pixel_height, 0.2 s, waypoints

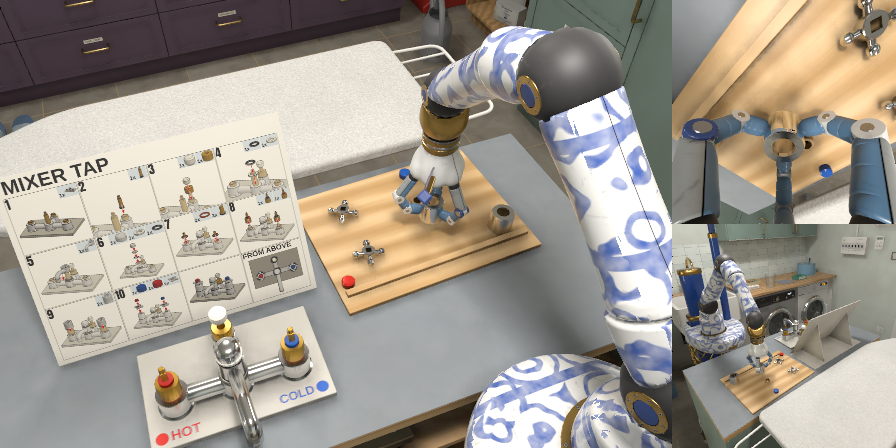R 150 803 775, 0 100 0, -65 0 76, 36, tips 0 -27 132, 23 13 132, -22 13 132. Base. Camera 853, -2 73 68, 100 3 0

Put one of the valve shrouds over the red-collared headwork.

R431208054500500500485t500509495i486492492m513492492
